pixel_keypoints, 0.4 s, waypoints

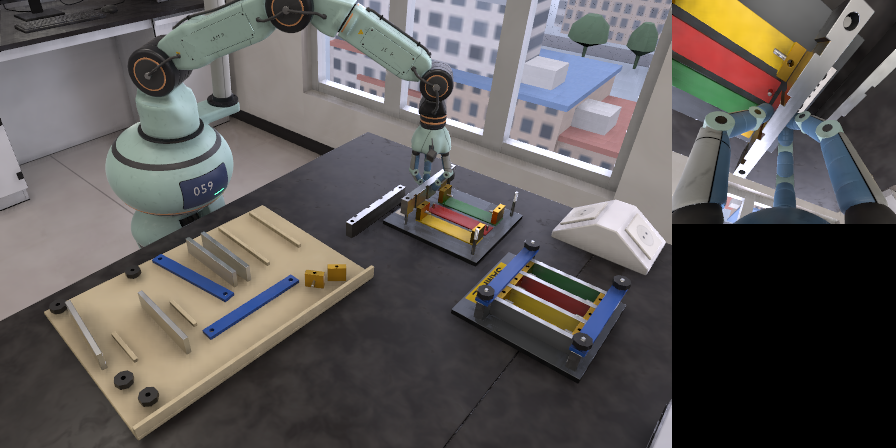R 224 -101 1270, 2 84 54, -78 -33 53, 10, tips 0 -21 147, 3 7 145, -8 7 142. Base. Camera 733, 0 -82 -58

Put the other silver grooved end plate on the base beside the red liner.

R592378509592447510584443507t500525486i480479479m518487485 B500500500
